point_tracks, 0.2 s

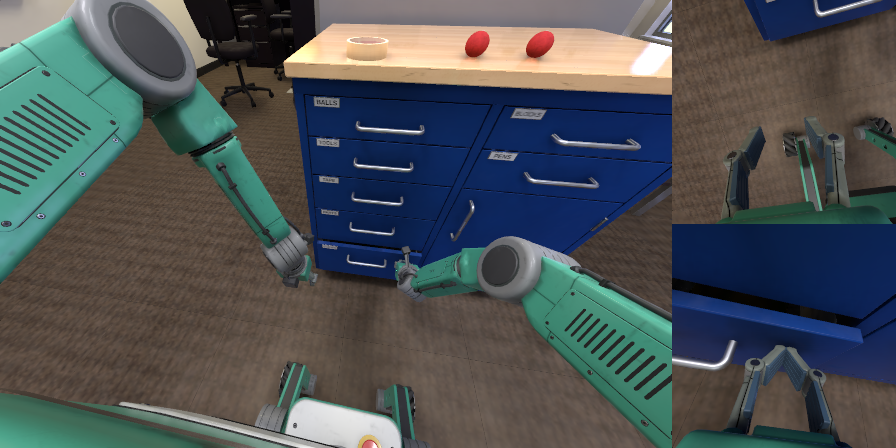R 259 154 878, 13 -13 98, 99 12 -11, 0. L -98 162 648, 3 51 86, 99 12 -11, 50. Base. Camera 896, 0 -68 -74
0: (406.8, 273.0, 0.760)
1: (398.5, 262.0, 0.879)
2: (403.7, 262.8, 0.877)
10: (292.9, 264.3, 0.545)
11: (312.9, 280.7, 0.644)
12: (289.3, 277.1, 0.652)
base: (0.000, 0.000, 0.000)

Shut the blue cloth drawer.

0: (406.7, 271.4, 0.764)
1: (398.5, 260.7, 0.884)
2: (403.6, 261.5, 0.881)
10: (293.0, 264.4, 0.545)
11: (312.9, 280.8, 0.644)
12: (289.4, 277.1, 0.652)
